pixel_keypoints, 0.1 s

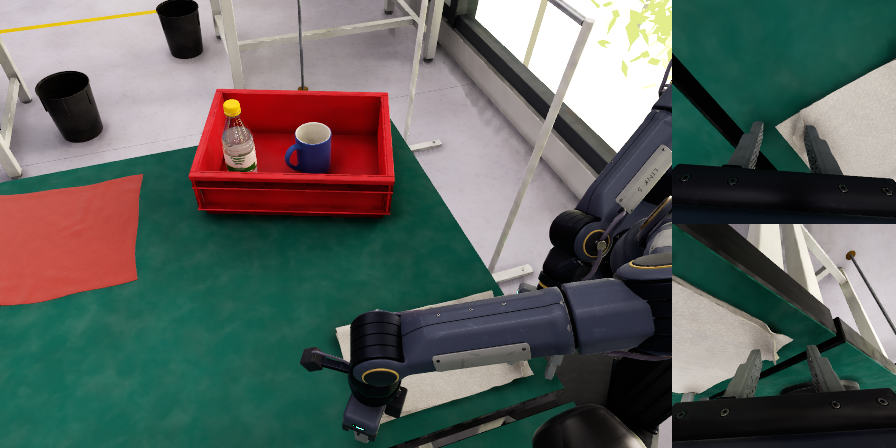R 318 228 826, -24 94 24, 91 31 -28, 50. L 50 295 769, -1 66 75, 37 -69 62, 45. Camera 791, 1 -67 -75

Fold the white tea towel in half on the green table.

R720610496674698496717722495 L536737500538758500524818500
